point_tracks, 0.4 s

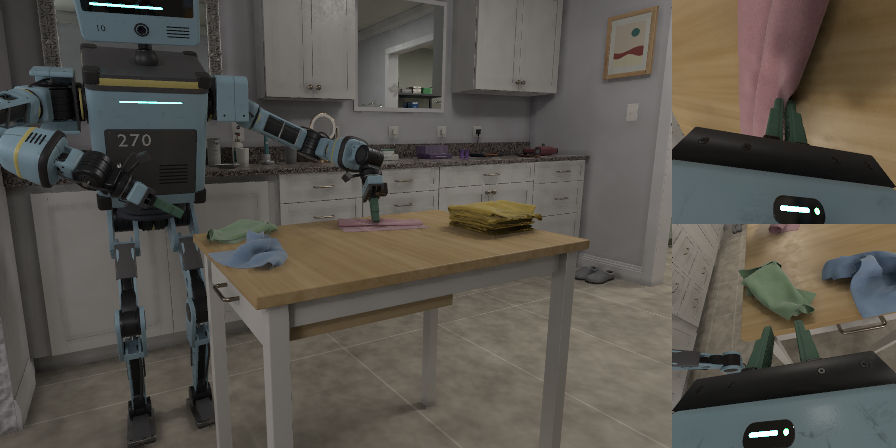R -404 -31 1146, 76 44 48, 46 16 -87, 30. L 121 -16 1385, 7 95 -30, -11 30 95, 4. Base. Camera 1017, -1 -98 -18
0: (129.6, 188.1, 1.089)
1: (174.3, 209.6, 1.168)
2: (177.2, 212.2, 1.124)
10: (370.9, 181.5, 1.421)
11: (373.8, 218.9, 1.397)
12: (375.3, 216.4, 1.374)
base: (0.000, 0.000, 0.000)

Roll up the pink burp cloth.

0: (129.7, 188.1, 1.089)
1: (174.3, 209.6, 1.168)
2: (177.3, 212.1, 1.124)
10: (371.0, 178.0, 1.412)
11: (373.5, 215.9, 1.395)
12: (374.8, 214.4, 1.376)
